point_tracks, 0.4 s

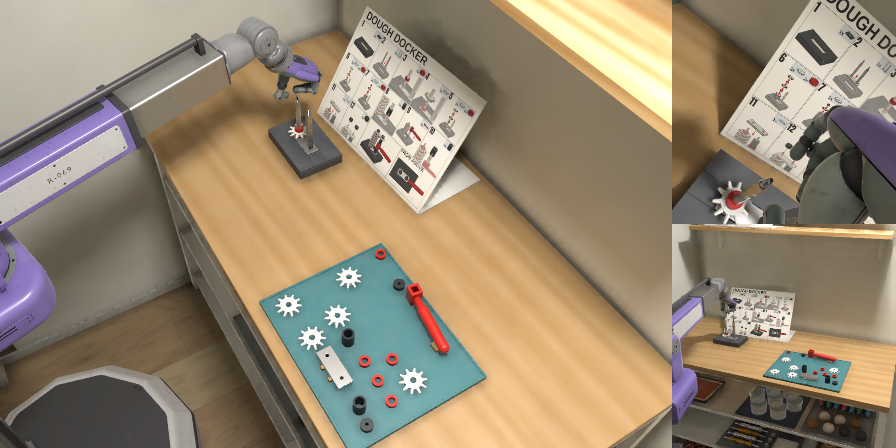R -89 -299 1538, -10 62 78, 86 -35 38, 25, tips 16 18 106, 16 79 105, 7 36 87, -8 31 78, -18 32 70. Base. Camera 1172, 0 -63 -78
0: (299.4, 51.4, 1.445)
1: (288.1, 96.6, 1.530)
2: (305.1, 91.4, 1.547)
3: (0.016, 0.018, 0.106)
4: (0.016, 0.079, 0.105)
5: (0.007, 0.036, 0.087)
6: (-0.008, 0.031, 0.078)
7: (-0.018, 0.032, 0.070)
base: (0.000, 0.000, 0.000)

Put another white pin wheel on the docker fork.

0: (303.6, 68.8, 1.394)
1: (295.5, 115.6, 1.480)
2: (312.9, 109.1, 1.495)
6: (-0.009, 0.031, 0.077)
7: (-0.018, 0.033, 0.071)
